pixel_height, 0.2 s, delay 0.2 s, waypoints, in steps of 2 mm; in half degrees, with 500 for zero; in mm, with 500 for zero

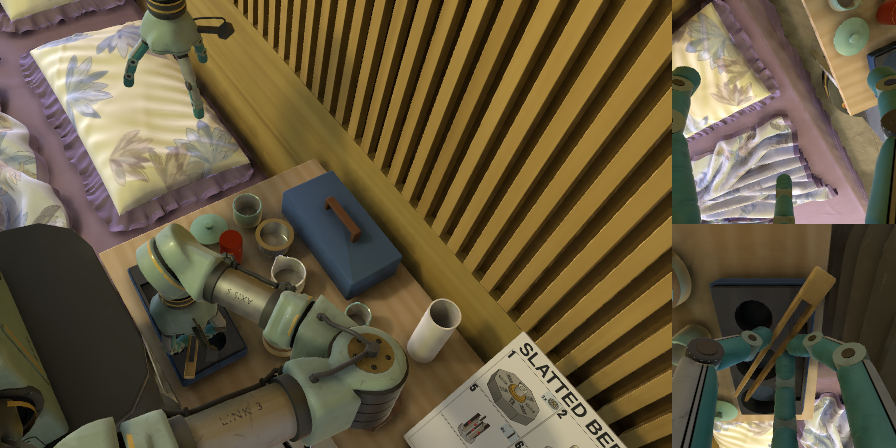R -126 882 370, 0 100 0, -100 0 -4, 11, tips 0 -20 147, 8 7 144, -9 7 144. L -193 718 778, 0 100 0, 57 0 -82, 142, tips 0 82 147, 71 -41 147, -71 -41 147. Camera 1741, 11 82 57, 99 -13 0

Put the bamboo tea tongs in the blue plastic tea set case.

R169316428500464500489t500512495i501492499m498493499 L176081511500500500500
